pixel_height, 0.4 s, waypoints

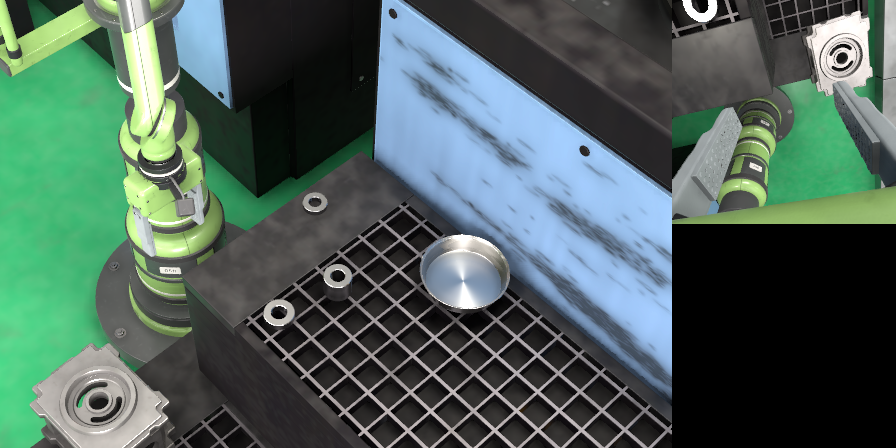R -239 1374 1019, 2 100 -10, -72 -5 -69, 82. Camera 1575, 1 80 60, 100 -1 0

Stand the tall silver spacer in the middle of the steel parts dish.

R259243136475497483500
